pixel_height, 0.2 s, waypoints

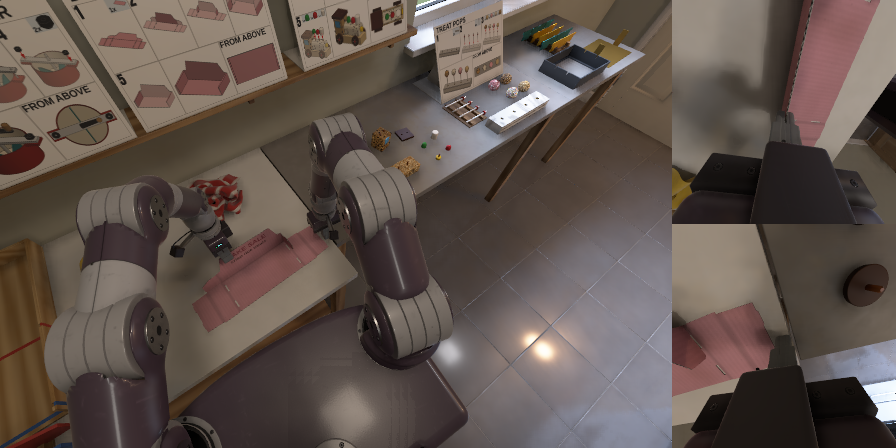R -34 849 502, 0 100 0, 87 0 49, 0. L -310 778 385, 9 99 -11, 63 -14 -77, 1. Base. Camera 867, 0 84 54, 100 0 0

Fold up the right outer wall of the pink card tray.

R324235012 L226257083500500500499 B500500500
